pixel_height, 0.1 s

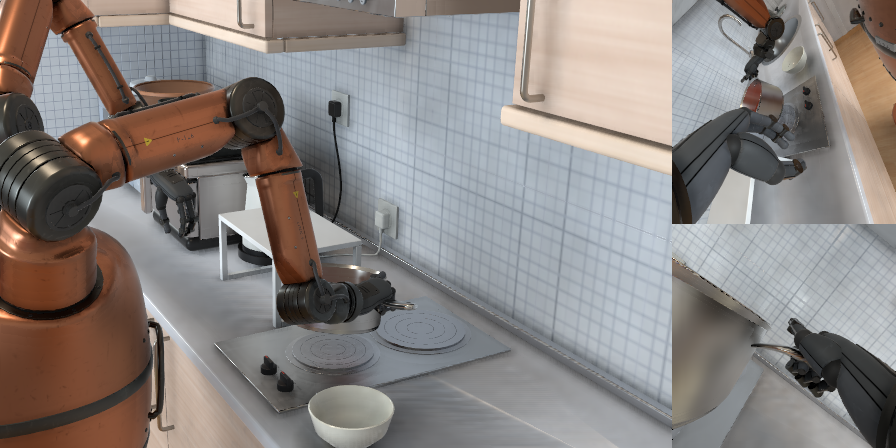R 89 632 1388, 32 79 52, 71 -56 42, 0, tips 45 84 65, 18 33 56, 4 35 52, -11 35 46. L -295 549 1570, 0 100 0, -86 0 51, 24, tips 13 -21 104, 20 -58 105, 5 -57 105, -8 -34 55. Camera 776, 0 32 95, 100 -1 0

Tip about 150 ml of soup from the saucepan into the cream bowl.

R383308155503500502500t501500500i501504495m501503496r500501498 L174228227500500500499t500500500i500499500m500500500r500500499
